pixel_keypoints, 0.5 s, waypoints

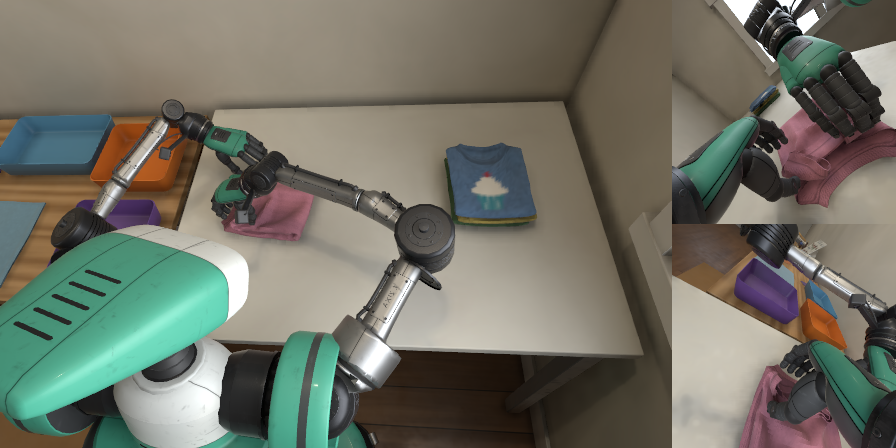R -231 -16 1006, 1 52 85, -95 -26 17, 53, tips 15 13 125, 21 81 125, 4 80 125, -12 81 122, -27 83 110. L -211 -127 1068, 41 58 71, -86 -2 51, 52, tips 15 -13 124, 21 -81 125, 4 -80 125, -12 -80 122, -28 -82 109. Base. Camera 1642, -9 -54 -84

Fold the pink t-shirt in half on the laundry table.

R389441495413491497390481494t500509500i500491500m500492500r500491500l500494500 L386368492405421491423420498t500491500i500508500m500509500r500509500l500509500 B500500500
